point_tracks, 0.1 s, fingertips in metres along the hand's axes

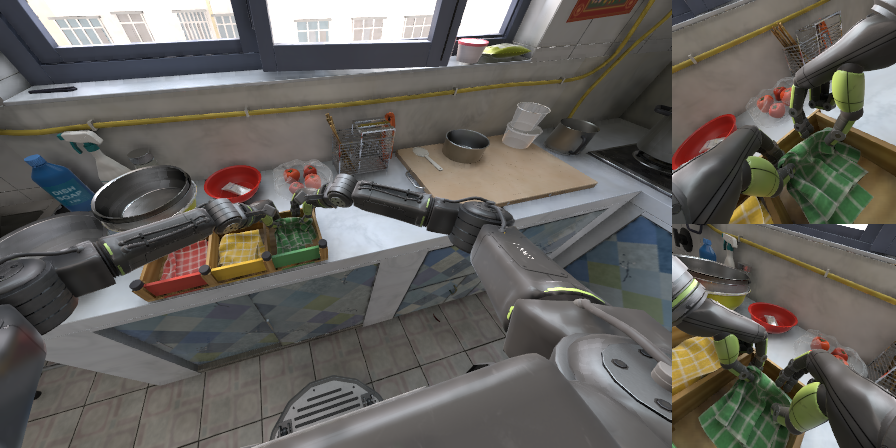R -117 -22 708, -36 67 65, -51 -72 46, 22, tips 15 28 124, 24 65 125, 7 66 125, -10 40 66, -21 39 59. L -188 5 715, 26 56 78, -3 82 -58, 0, tips 23 -48 121, 17 -60 126, 6 -46 120, -10 -43 56, -22 -42 51. Base. Head -15 48. Camera 603, 0 -67 -75
0: (308.8, 186.5, 0.630)
1: (301.1, 220.7, 0.698)
2: (295.2, 211.3, 0.718)
3 thumb: (0.015, 0.028, 0.124)
4 index: (0.024, 0.065, 0.125)
5 middle: (0.007, 0.066, 0.125)
6 ring: (-0.010, 0.040, 0.066)
7 little: (-0.021, 0.039, 0.059)
10: (256.0, 200.5, 0.621)
11: (275.7, 227.2, 0.710)
12: (276.8, 222.1, 0.721)
13 thumb: (0.023, -0.048, 0.121)
14 index: (0.017, -0.060, 0.126)
15 middle: (0.006, -0.046, 0.120)
16 ring: (-0.010, -0.043, 0.056)
17 little: (-0.022, -0.042, 0.051)
base: (0.000, 0.000, 0.000)
head: (-0.262, 0.837)

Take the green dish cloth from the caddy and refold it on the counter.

0: (314.4, 183.6, 0.622)
1: (305.2, 218.8, 0.688)
2: (299.2, 208.9, 0.709)
3 thumb: (0.015, 0.027, 0.124)
4 index: (0.024, 0.067, 0.125)
5 middle: (0.006, 0.067, 0.125)
10: (255.2, 197.8, 0.606)
11: (275.0, 225.6, 0.694)
12: (276.1, 220.4, 0.706)
13 thumb: (0.020, -0.071, 0.108)
14 index: (0.020, -0.037, 0.117)
15 middle: (0.005, -0.040, 0.117)
16 ring: (-0.011, -0.043, 0.056)
17 little: (-0.021, -0.041, 0.052)
head: (-0.264, 0.837)
